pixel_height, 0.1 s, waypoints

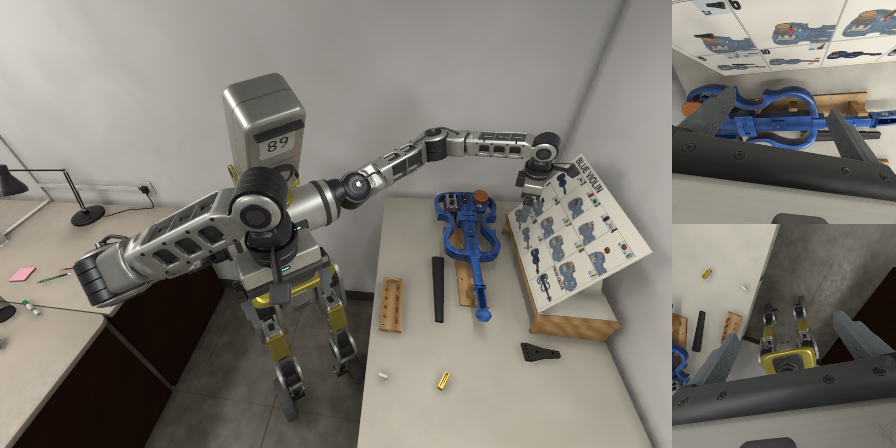R -110 436 311, 0 100 0, -89 0 -45, 110. L 522 673 789, 8 99 7, -48 10 -87, 108. Base. Camera 931, -6 66 75, 100 9 0

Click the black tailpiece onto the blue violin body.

R290302495 L526205258500500500500 B500500377
